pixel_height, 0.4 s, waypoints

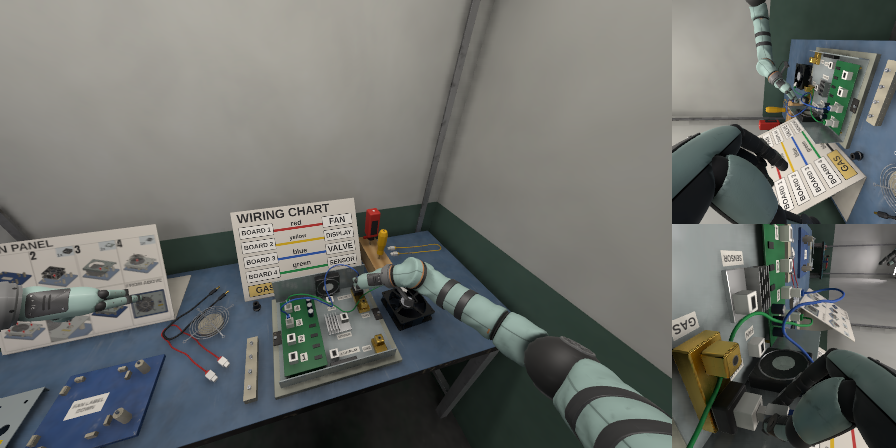R 71 555 487, -24 71 67, -97 -10 -24, 0, tips 11 30 105, 13 48 106, 5 38 52. L -403 353 259, -8 78 62, -97 10 -24, 34, tips 13 -7 105, 13 -71 106, 5 -36 62. Base. Camera 643, 0 56 83, 100 0 0

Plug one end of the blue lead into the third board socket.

R357279092500500500499t506526488i506473485m500500500 L118301290t500500500i500501500m500500500 B500500500
